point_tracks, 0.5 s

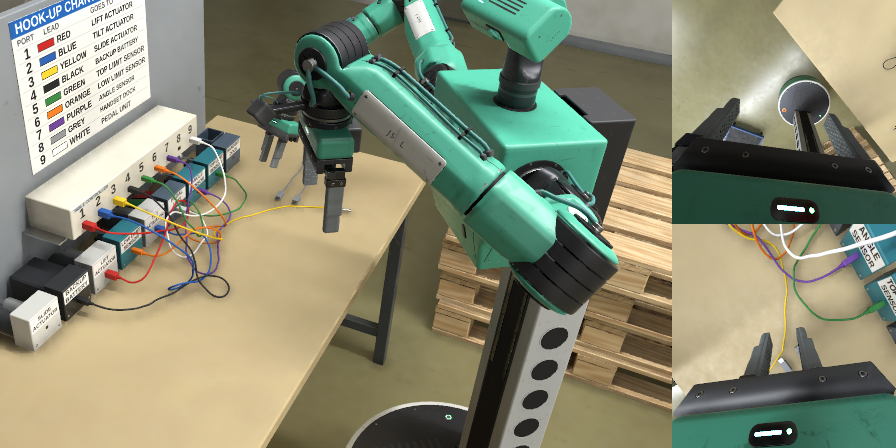R -176 -168 2042, -32 90 30, -71 -43 56, 32. L -22 -34 1060, -8 83 56, -25 -56 79, 110. Base. Camera 1968, 8 -83 -56
0: (281.6, 116.4, 2.006)
1: (274.6, 163.1, 2.028)
2: (261.6, 155.4, 2.056)
10: (325.4, 118.8, 0.993)
11: (308.5, 173.7, 1.112)
12: (331.0, 224.5, 1.009)
base: (0.000, 0.000, 0.000)

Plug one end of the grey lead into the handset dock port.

0: (287.6, 131.5, 2.112)
1: (288.8, 176.2, 2.136)
2: (271.4, 171.9, 2.148)
10: (325.1, 118.6, 0.994)
11: (308.3, 173.5, 1.112)
12: (330.7, 224.3, 1.009)
